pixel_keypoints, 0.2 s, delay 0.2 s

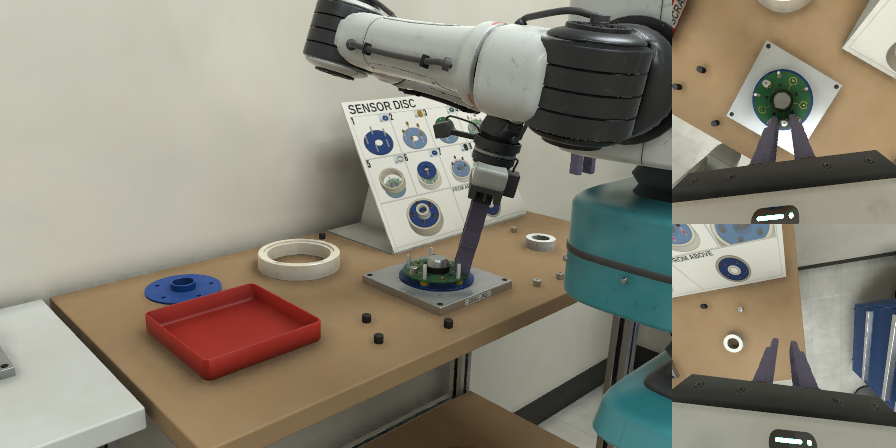R 493 -112 1294, 0 96 29, 92 -11 37, 22. L 201 60 1025, -20 93 32, 21 -28 94, 21. Base. Camera 1236, 0 -96 -29

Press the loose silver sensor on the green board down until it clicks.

R750325500 L639434498625537496625550496 B500500500
